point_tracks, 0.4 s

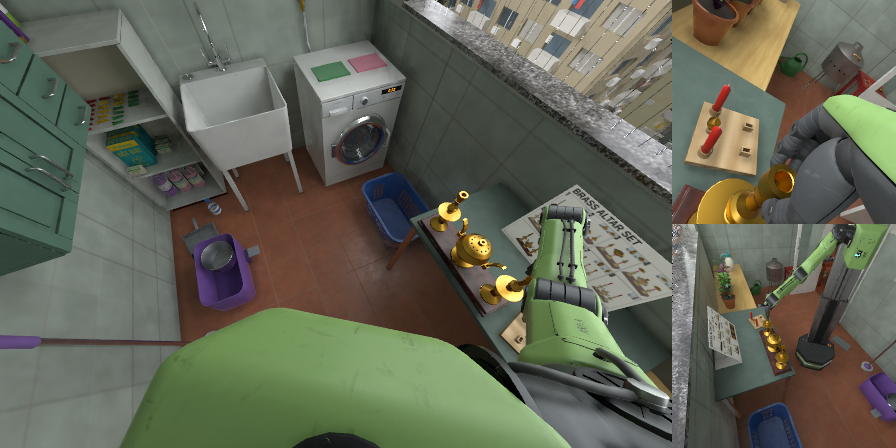R 604 167 681, 0 48 88, 27 84 -47, 28, tips 16 26 124, 25 69 126, 6 69 125, -10 42 57. Base. Camera 978, 0 -48 -88
0: (570.1, 265.5, 0.576)
1: (528.5, 270.7, 0.692)
2: (539.3, 285.7, 0.670)
3: (0.016, 0.026, 0.124)
4: (0.025, 0.069, 0.126)
5: (0.006, 0.069, 0.125)
6: (-0.010, 0.042, 0.057)
base: (0.000, 0.000, 0.000)

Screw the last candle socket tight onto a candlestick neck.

0: (570.2, 266.6, 0.575)
1: (524.9, 270.6, 0.692)
2: (542.9, 287.0, 0.668)
3: (0.015, 0.020, 0.124)
4: (0.024, 0.076, 0.125)
5: (0.006, 0.073, 0.125)
6: (-0.010, 0.041, 0.062)
